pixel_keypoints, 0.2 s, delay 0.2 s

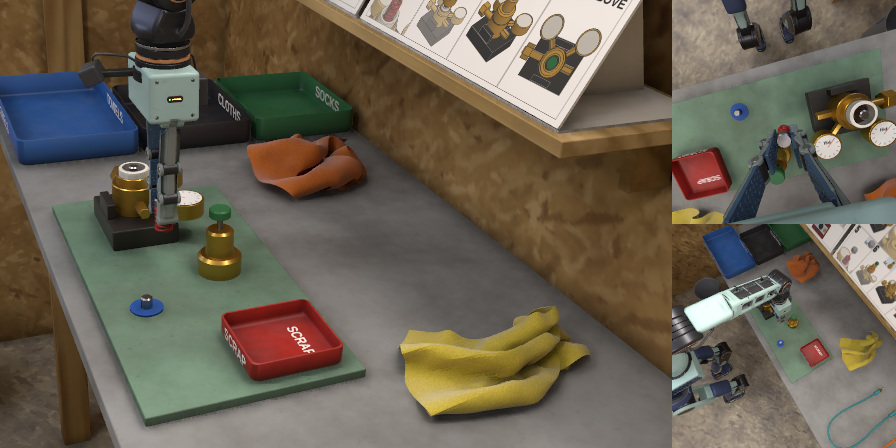R -217 -27 1154, -8 89 44, -44 -43 79, 22. Camera 609, 7 -89 -44

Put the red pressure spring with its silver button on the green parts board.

R327393521331532522324513518
